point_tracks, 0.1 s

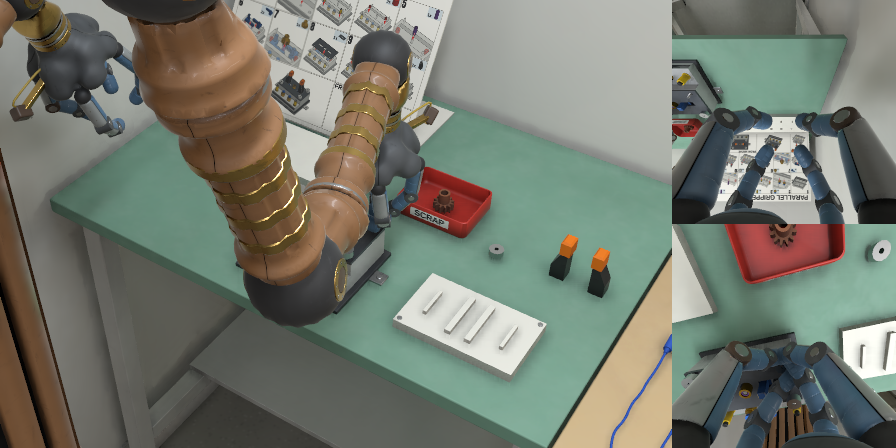R 60 -6 1567, -1 76 65, -3 65 -76, 0, tips 0 -13 175, 5 -12 172, 13 -1 167, 0 17 167. L -336 -181 1542, 26 41 87, -94 33 12, 50, tips 0 35 179, 35 0 179, 0 -35 179, -34 0 179. Base. Camera 1102, 0 -75 -66
0: (377.2, 155.8, 1.488)
1: (374.5, 214.6, 1.574)
2: (374.5, 223.0, 1.559)
3: (0.000, -0.013, 0.175)
4: (0.005, -0.012, 0.172)
5: (0.013, -0.001, 0.167)
6: (0.000, 0.017, 0.167)
10: (73.0, 58.3, 1.437)
11: (90.3, 110.3, 1.546)
12: (132.6, 94.4, 1.538)
13: (0.000, 0.035, 0.179)
14: (0.035, 0.000, 0.179)
15: (0.000, -0.035, 0.179)
16: (-0.034, 0.000, 0.179)
base: (0.000, 0.000, 0.000)

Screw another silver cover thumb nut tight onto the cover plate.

0: (376.4, 156.0, 1.487)
1: (373.8, 214.6, 1.573)
2: (373.8, 223.1, 1.558)
3: (0.000, -0.014, 0.175)
4: (0.006, -0.012, 0.172)
5: (0.014, 0.000, 0.167)
6: (-0.001, 0.017, 0.167)
10: (72.9, 58.3, 1.437)
11: (90.4, 110.2, 1.546)
12: (132.3, 94.5, 1.537)
13: (0.000, 0.034, 0.178)
14: (0.035, 0.000, 0.178)
15: (0.000, -0.034, 0.178)
16: (-0.034, 0.000, 0.178)
